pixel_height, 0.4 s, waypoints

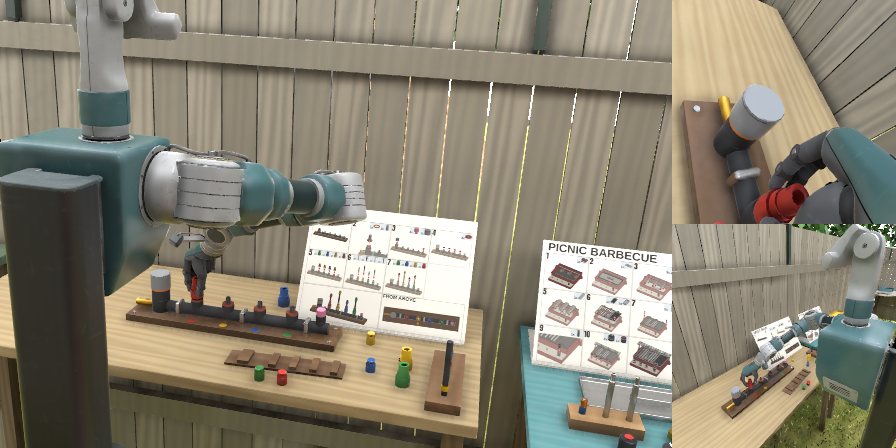R -304 656 1500, -3 100 2, -56 -4 83, 22, tips 17 27 124, 24 64 125, 6 66 126, -10 43 56, -22 42 51. Base. Camera 745, 2 30 95, 100 -5 0

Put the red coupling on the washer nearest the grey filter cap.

R197288086500538500485t500522493i498489496m499488495r500500500l501500501
